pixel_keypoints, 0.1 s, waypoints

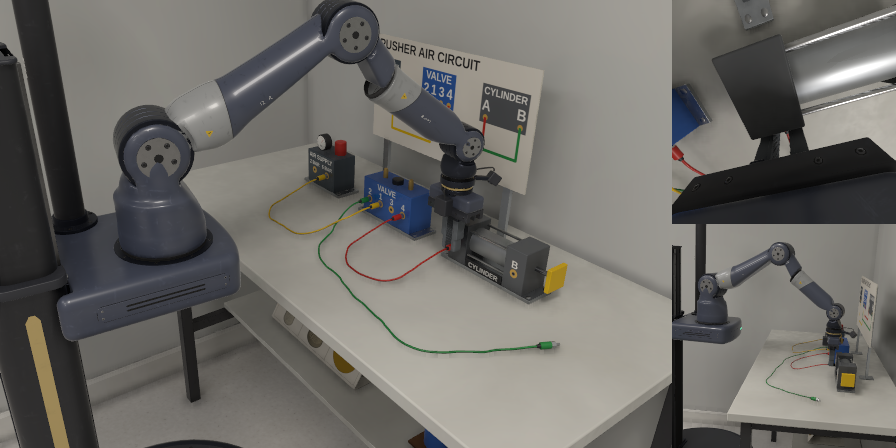R 242 40 1345, -1 90 44, 59 36 -72, 15. Base. Camera 1460, 1 -90 -44

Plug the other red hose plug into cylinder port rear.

R619449500606521502620533497 B500500500
